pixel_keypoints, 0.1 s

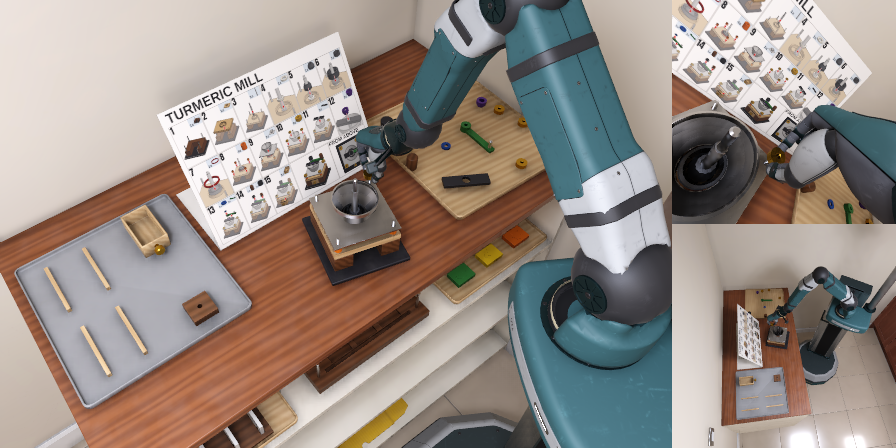R 70 -105 1236, 1 62 78, -49 -68 54, 9, tips 16 30 124, 16 64 126, 6 45 62. Base. Camera 1029, -1 -62 -78

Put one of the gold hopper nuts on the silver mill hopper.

R535354500536425503531416498t501509497i502491498m500500500 B500500500
